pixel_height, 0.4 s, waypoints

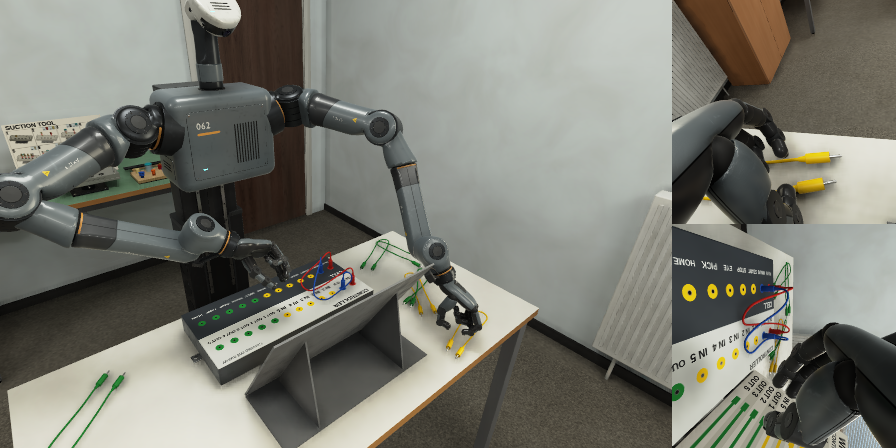R -135 589 821, 64 67 -38, 51 0 86, 24, tips 17 26 123, 25 67 125, 6 67 125, -13 40 66. L 323 725 795, -15 96 -24, -96 -9 25, 14, tips 17 -25 108, 26 -68 109, 6 -44 75, -13 -40 67. Base. Camera 763, 1 46 89, 100 -2 0

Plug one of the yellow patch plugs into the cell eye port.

R276279174500500500499t500499500i500501500m500500500r500500500 L452336025500501500496t501497500i500503500m500500499r500500498 B500500500
